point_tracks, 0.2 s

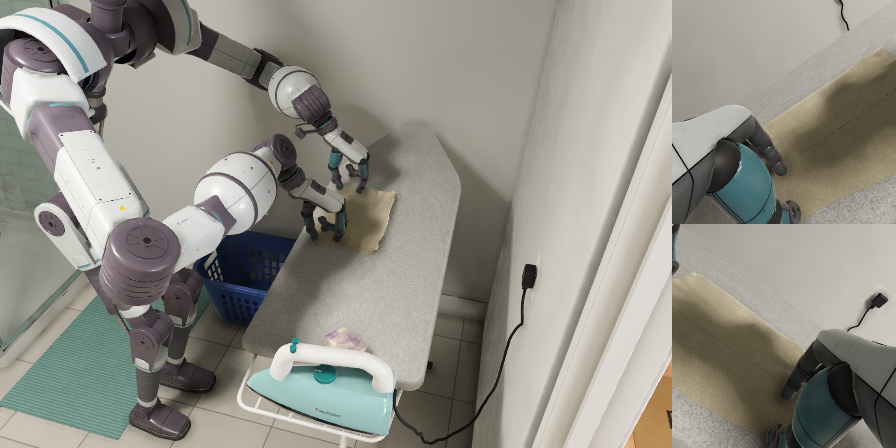R -26 26 1417, 0 81 58, 98 11 -15, 19, tips 21 30 154, 23 86 155, 9 54 93. L 38 -108 1604, 0 81 58, -96 -17 23, 20, tips 21 -30 153, 22 -87 155, 9 -55 92. Camera 1755, 1 -81 -59
0: (324.2, 192.9, 1.348)
1: (316.9, 232.6, 1.420)
2: (332.4, 234.4, 1.414)
3: (0.021, 0.030, 0.154)
4: (0.023, 0.086, 0.155)
5: (0.009, 0.054, 0.093)
10: (349.3, 147.0, 1.534)
11: (341.7, 183.7, 1.609)
12: (355.5, 185.9, 1.599)
13: (0.021, -0.030, 0.153)
14: (0.022, -0.087, 0.155)
15: (0.009, -0.055, 0.092)

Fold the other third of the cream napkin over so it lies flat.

0: (324.2, 194.3, 1.350)
1: (316.9, 233.8, 1.423)
2: (332.4, 235.6, 1.417)
10: (349.3, 148.6, 1.537)
11: (341.6, 185.2, 1.612)
12: (355.5, 187.4, 1.602)
13: (0.021, -0.029, 0.153)
